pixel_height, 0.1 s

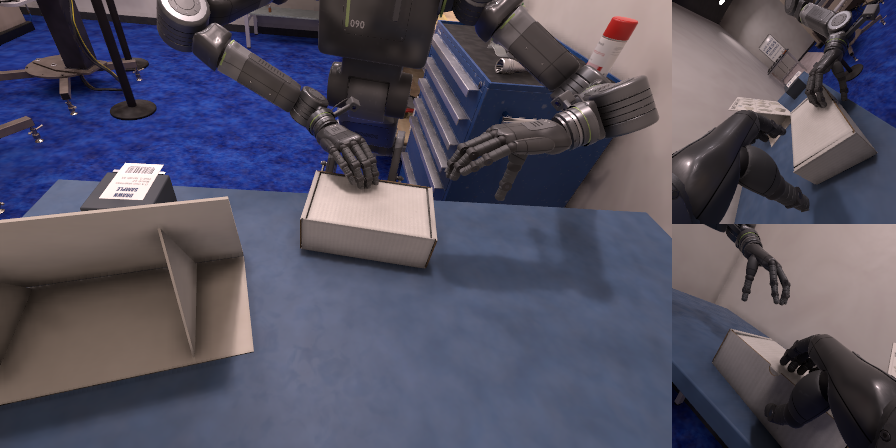R 92 434 592, 41 75 -52, 32 -65 -69, 56, tips 15 11 124, 21 83 125, 4 80 125, -13 83 121, -27 86 109. L 268 337 481, -38 91 -15, 93 37 -8, 91, tips 15 8 124, 21 -96 127, 4 -101 126, -13 -101 121, -28 -101 104. Base. Camera 503, 5 69 72, 100 -8 0

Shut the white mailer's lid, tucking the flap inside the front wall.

R363179073500500500501t500501500i500499500m500502501r501500500l500500500 L476180165500500500501t500500500i500496499m500500500r500500500l500500500 B500500500
